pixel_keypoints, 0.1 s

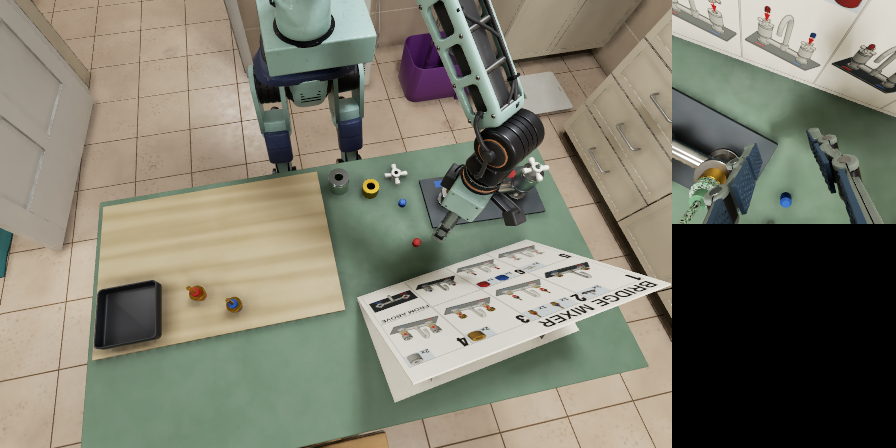R 235 -2 732, 0 40 92, -59 74 -32, 55. Base. Camera 1639, 1 -40 -92

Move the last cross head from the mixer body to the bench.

R664438479647463483630502482 B500500500
